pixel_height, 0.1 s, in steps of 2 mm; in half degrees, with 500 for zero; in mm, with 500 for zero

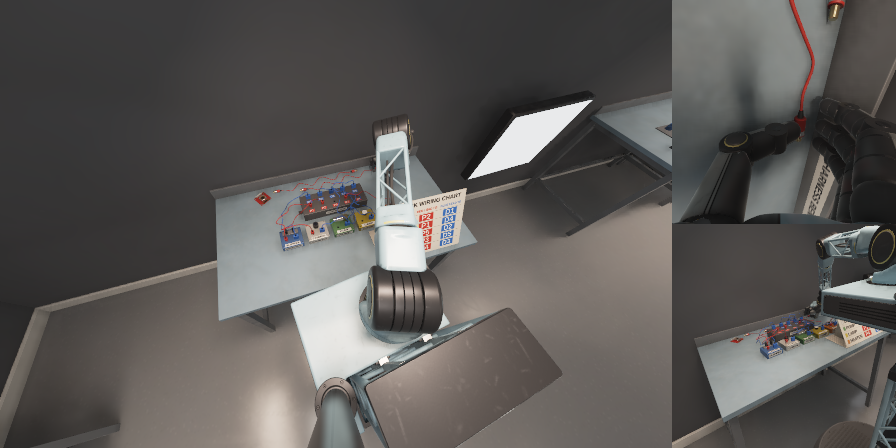R 272 1029 1041, -20 83 52, -31 -55 77, 22, tips 0 9 163, 30 55 178, 0 54 178, -30 55 178. Camera 1886, 0 85 53, 100 0 0

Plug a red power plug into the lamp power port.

R378170428498500499501t500500500i500500500m500500500r500500500
